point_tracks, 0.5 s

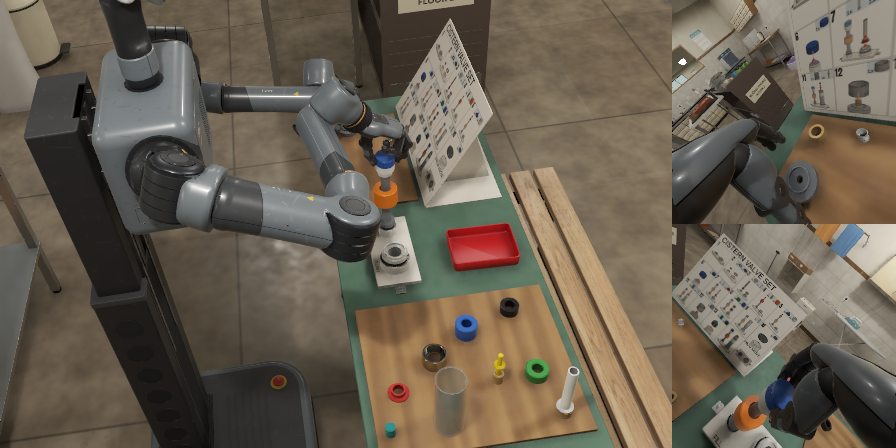R 105 -146 1656, 7 71 70, 94 -28 18, 35, tips 16 22 123, 26 73 124, 6 73 124, -14 42 57. L 28 -296 2069, 8 70 71, -39 67 -63, 96, tips 17 13 122, 29 -106 123, 6 -107 124, -13 -41 67. Base. Camera 1310, -8 -71 -70
0: (381.6, 110.7, 1.572)
1: (371.6, 158.9, 1.651)
2: (395.1, 152.3, 1.661)
3: (0.016, 0.022, 0.123)
4: (0.026, 0.073, 0.124)
5: (0.006, 0.073, 0.124)
6: (-0.014, 0.042, 0.057)
10: (342.0, 76.6, 1.985)
11: (336.8, 126.4, 2.033)
12: (353.2, 101.5, 2.106)
13: (0.017, 0.013, 0.122)
14: (0.029, -0.106, 0.123)
15: (0.006, -0.107, 0.124)
16: (-0.013, -0.041, 0.067)
base: (0.000, 0.000, 0.000)

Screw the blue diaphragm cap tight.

0: (382.3, 111.5, 1.571)
1: (375.2, 158.7, 1.652)
2: (392.9, 155.0, 1.656)
3: (0.021, 0.046, 0.116)
4: (0.025, 0.060, 0.121)
5: (0.006, 0.060, 0.120)
6: (-0.013, 0.042, 0.057)
10: (342.6, 76.7, 1.985)
11: (337.3, 126.6, 2.033)
12: (353.7, 101.7, 2.106)
15: (0.006, -0.108, 0.124)
